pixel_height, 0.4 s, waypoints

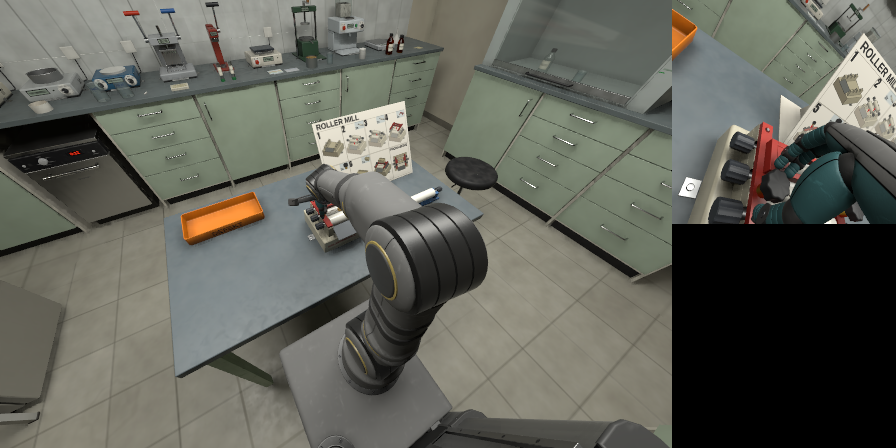R -41 502 482, 0 100 -2, -3 2 100, 38, tips 13 14 104, 18 64 105, 4 65 105. Base. Head -29 50. Camera 641, 0 76 65, 100 0 0

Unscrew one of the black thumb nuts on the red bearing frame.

R322208141502607499501t500500500i500500500m500500500 B500500500 E500500
